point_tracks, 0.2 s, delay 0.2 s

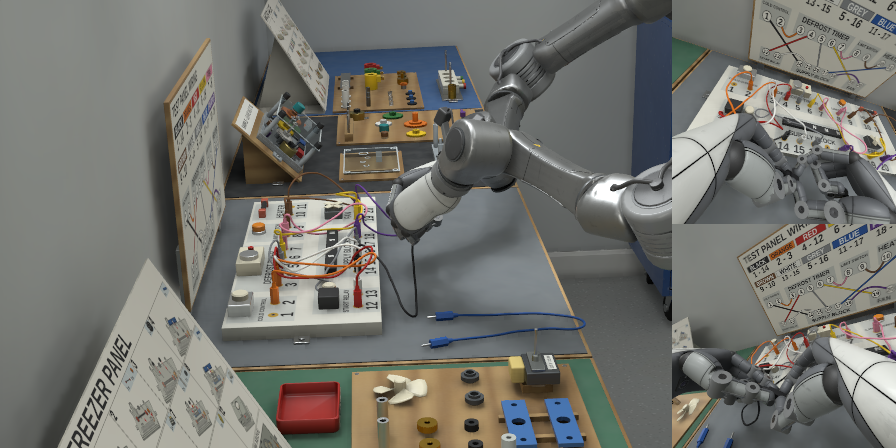R 133 4 1826, -4 79 -62, -100 3 9, 0, tips 18 41 123, 19 62 124, 7 48 68, -11 47 61. L 129 -3 1804, 14 32 94, 86 -51 4, 0, tips 17 -39 134, 18 -61 136, 7 -48 76, -11 -43 67. Base. Camera 734, -5 -94 -34
0: (415.7, 169.5, 1.900)
1: (422.5, 225.1, 1.825)
2: (410.2, 225.5, 1.827)
3: (0.018, 0.041, 0.123)
4: (0.019, 0.062, 0.124)
5: (0.007, 0.048, 0.068)
6: (-0.011, 0.047, 0.061)
10: (409.6, 195.9, 1.691)
11: (420.7, 217.9, 1.804)
12: (410.1, 224.3, 1.803)
13: (0.017, -0.039, 0.134)
14: (0.018, -0.061, 0.136)
15: (0.007, -0.048, 0.076)
16: (-0.011, -0.043, 0.067)
base: (0.000, 0.000, 0.000)

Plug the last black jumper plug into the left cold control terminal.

0: (415.6, 169.7, 1.900)
1: (422.4, 225.4, 1.825)
2: (410.1, 225.7, 1.827)
3: (0.019, 0.063, 0.111)
4: (0.023, 0.043, 0.114)
10: (409.6, 195.7, 1.692)
11: (420.8, 217.6, 1.805)
12: (410.2, 224.0, 1.804)
13: (0.022, -0.076, 0.115)
14: (0.025, -0.024, 0.115)
15: (0.007, -0.048, 0.071)
16: (-0.011, -0.045, 0.062)
